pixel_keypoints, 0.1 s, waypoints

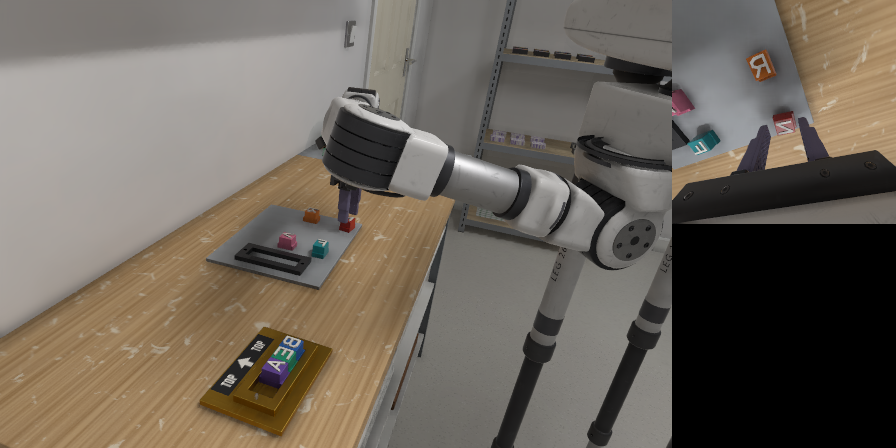R 26 -24 1029, -9 90 43, 44 -35 83, 40. Camera 463, 9 -90 -43

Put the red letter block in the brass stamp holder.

R516412507504500507516485507
